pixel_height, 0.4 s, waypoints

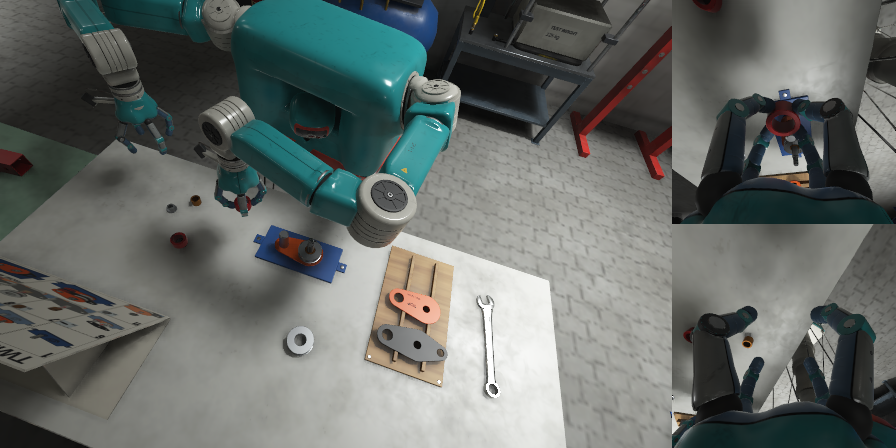R -382 570 597, 0 100 0, 65 0 76, 77, tips 0 -45 123, 45 0 123, 0 45 123, -45 0 123. L -135 569 427, 0 100 0, -28 0 96, 30, tips 0 21 122, 22 0 122, 0 -22 123, -21 0 123. Base. Camera 703, 11 82 56, 99 -13 0

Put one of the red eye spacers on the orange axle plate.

R150139133500500500501i500500500m500500500r500500500 L242202134500500500485t500487494i482500491m501520491r518500492 B501493591
